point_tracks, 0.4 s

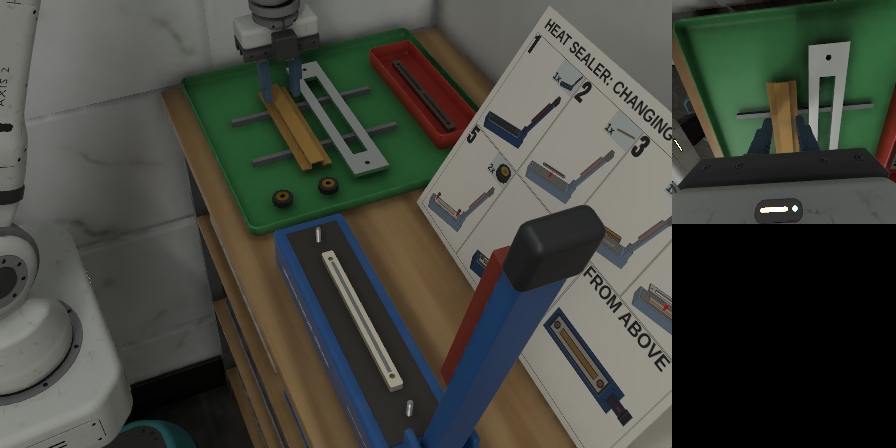R -82 -199 1149, 1 71 70, 93 -27 26, 33. Base. Camera 717, -1 -71 -70
0: (274.5, 16.2, 1.065)
1: (263.1, 93.0, 1.142)
2: (296.7, 84.8, 1.156)
base: (0.000, 0.000, 0.000)

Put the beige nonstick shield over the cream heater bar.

0: (276.0, 28.9, 1.078)
1: (264.8, 103.9, 1.156)
2: (298.0, 95.7, 1.170)
